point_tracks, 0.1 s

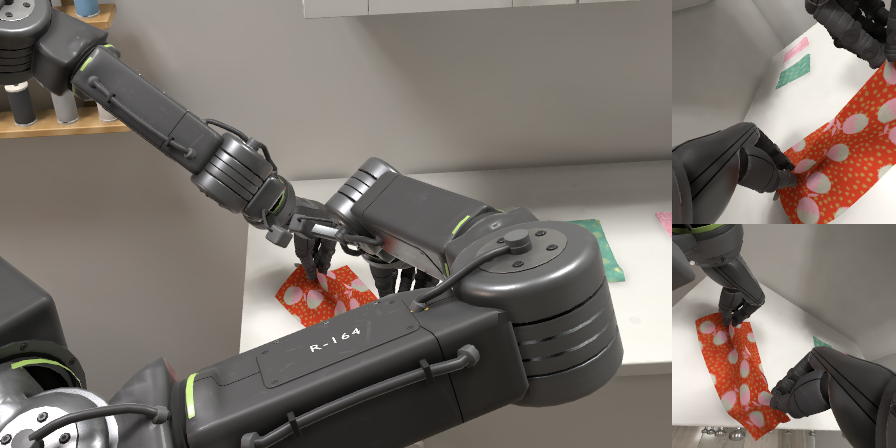R 63 87 1015, 0 86 51, 42 -46 78, 0, tips 13 32 105, 18 41 105, 4 40 106, -11 38 102, -23 40 92. L -22 56 1139, 4 81 59, -80 38 -47, 0, tips 11 -32 106, 16 -43 106, 2 -41 106, -11 -38 102, -23 -40 92. Camera 1606, -4 -81 -59
0: (395.2, 207.2, 0.954)
1: (388.0, 305.7, 1.007)
2: (394.6, 296.1, 1.023)
3: (0.013, 0.032, 0.105)
4: (0.018, 0.041, 0.105)
5: (0.004, 0.040, 0.106)
6: (-0.011, 0.038, 0.102)
7: (-0.023, 0.040, 0.092)
10: (311.9, 188.1, 1.068)
11: (310.5, 271.3, 1.134)
12: (323.5, 264.9, 1.143)
13: (0.011, -0.032, 0.106)
14: (0.016, -0.043, 0.106)
15: (0.002, -0.041, 0.106)
16: (-0.011, -0.038, 0.102)
17: (-0.023, -0.040, 0.092)

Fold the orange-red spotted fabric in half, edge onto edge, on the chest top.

0: (394.9, 207.2, 0.954)
1: (387.8, 305.9, 1.007)
2: (394.5, 296.3, 1.023)
3: (0.014, 0.050, 0.098)
4: (0.017, 0.032, 0.101)
5: (0.004, 0.035, 0.103)
6: (-0.010, 0.038, 0.102)
10: (294.1, 166.7, 1.053)
11: (292.0, 254.0, 1.115)
12: (304.2, 247.2, 1.127)
13: (0.014, -0.053, 0.098)
14: (0.017, -0.033, 0.102)
15: (0.003, -0.036, 0.104)
